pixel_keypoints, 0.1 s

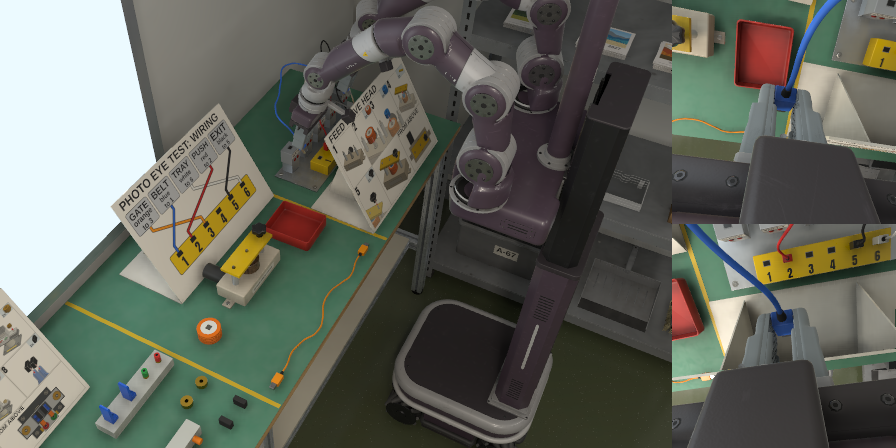R 25 -361 1927, -24 56 79, 47 -64 61, 17. L -82 -200 1778, -23 57 79, 47 -64 60, 17. Base. Camera 1456, 1 -68 -73

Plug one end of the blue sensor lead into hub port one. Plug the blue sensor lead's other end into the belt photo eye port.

R520239499506294502510288496 L474323499466372496462378502 B500500500
